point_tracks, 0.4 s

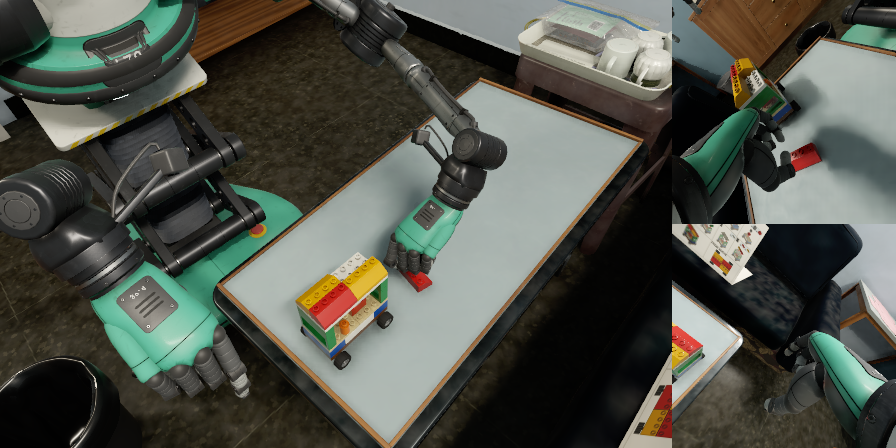R -129 142 471, 8 65 75, 77 44 -46, 53, tips 15 0 124, 15 93 125, 6 44 74, -10 40 66, -21 39 60. L 129 63 772, 8 65 75, 80 -49 34, 6, tips 17 -32 106, 18 -62 107, 7 -43 74, -10 -40 66, -22 -39 60. Camera 699, -8 -65 -76
0: (168.8, 299.4, 0.381)
1: (188.2, 340.4, 0.488)
2: (233.6, 381.5, 0.454)
3: (0.015, 0.000, 0.124)
4: (0.015, 0.093, 0.125)
5: (0.006, 0.044, 0.074)
6: (-0.010, 0.040, 0.066)
7: (-0.021, 0.039, 0.060)
10: (414.6, 212.9, 0.681)
11: (416.8, 256.2, 0.776)
12: (405.2, 264.3, 0.767)
13: (0.017, -0.032, 0.106)
14: (0.018, -0.062, 0.107)
15: (0.007, -0.043, 0.074)
16: (-0.010, -0.040, 0.066)
17: (-0.022, -0.039, 0.060)

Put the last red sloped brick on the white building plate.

0: (168.7, 299.4, 0.381)
1: (188.2, 340.3, 0.488)
2: (233.6, 381.5, 0.454)
4: (0.015, 0.094, 0.125)
6: (-0.010, 0.040, 0.065)
7: (-0.021, 0.039, 0.059)
10: (413.3, 225.9, 0.704)
11: (415.7, 265.9, 0.800)
12: (404.3, 273.9, 0.791)
14: (0.018, -0.063, 0.107)
16: (-0.010, -0.040, 0.067)
17: (-0.021, -0.040, 0.060)
